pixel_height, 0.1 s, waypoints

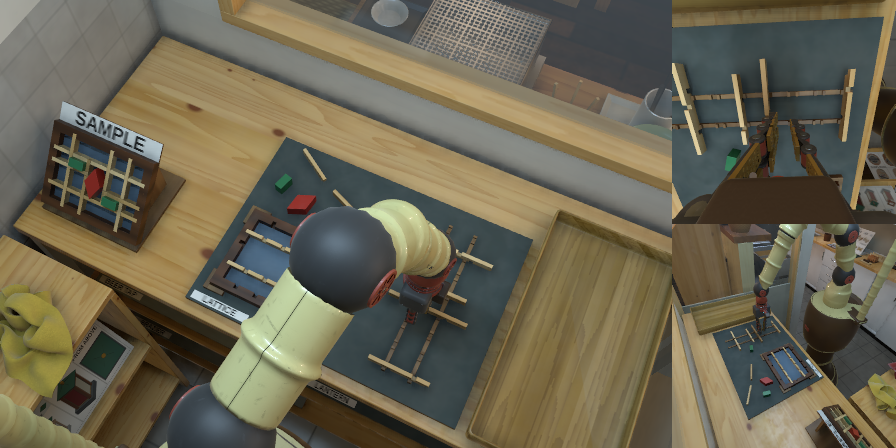R 133 1285 458, 0 100 1, -45 1 -90, 19. Camera 1352, -1 89 45, 100 2 0

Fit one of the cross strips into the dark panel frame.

R417308067500501500500
